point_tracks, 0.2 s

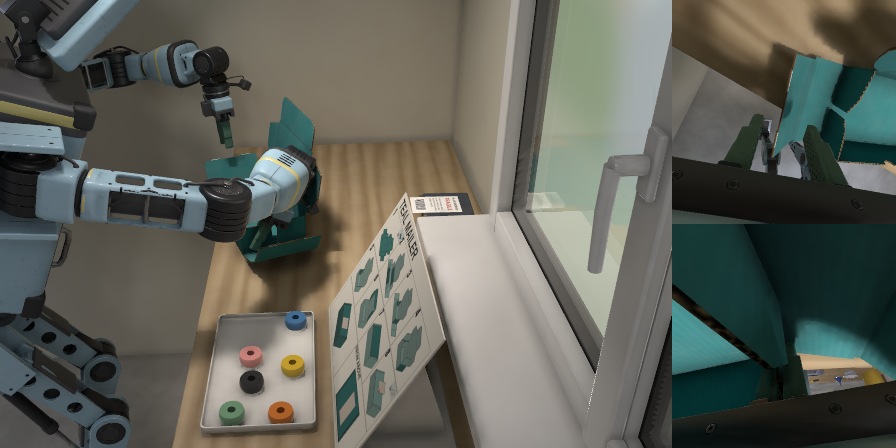R -186 45 1603, -47 85 26, 39 46 -80, 2. L -289 -218 1846, 13 91 38, 38 31 -87, 45. Base. Camera 876, -2 -86 -51
0: (277.5, 198.1, 1.572)
1: (252.5, 240.5, 1.611)
2: (255.5, 245.2, 1.594)
10: (216.7, 95.5, 1.799)
11: (228.5, 142.9, 1.817)
12: (222.4, 137.8, 1.874)
base: (0.000, 0.000, 0.000)

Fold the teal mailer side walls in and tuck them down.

0: (278.8, 201.5, 1.577)
1: (252.4, 243.5, 1.613)
2: (255.1, 247.7, 1.597)
10: (214.9, 96.7, 1.852)
11: (225.5, 142.8, 1.860)
12: (219.9, 139.5, 1.918)
